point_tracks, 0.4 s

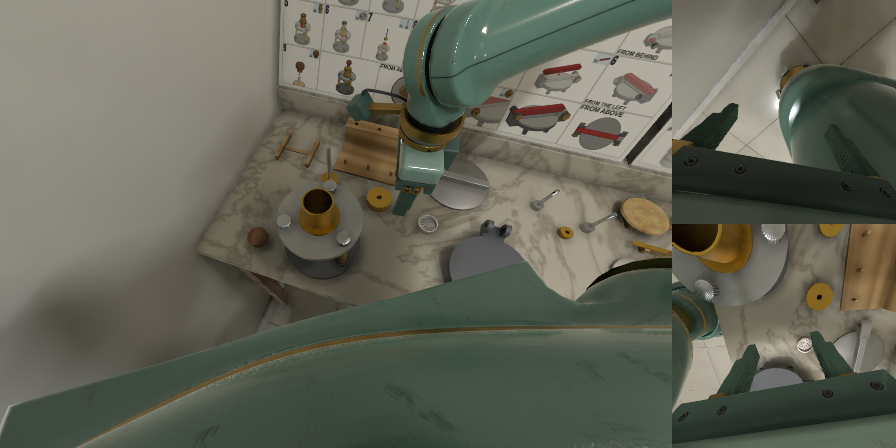R 107 -57 416, 0 44 90, 16 -89 44, 66. L -240 453 761, 0 44 90, 97 -23 11, 110. Base. Head -15 64. Camera 1351, 0 -44 -90
0: (423.4, 132.4, 0.309)
1: (398.9, 210.9, 0.398)
2: (401.3, 167.3, 0.435)
10: (241.5, 378.7, 0.653)
11: (276.3, 367.8, 0.768)
12: (232.8, 380.8, 0.754)
base: (0.000, 0.000, 0.000)
head: (-0.261, 1.116)

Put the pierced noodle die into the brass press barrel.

0: (458.8, 150.5, 0.356)
1: (430.1, 217.1, 0.445)
2: (429.9, 177.3, 0.482)
head: (-0.261, 1.114)
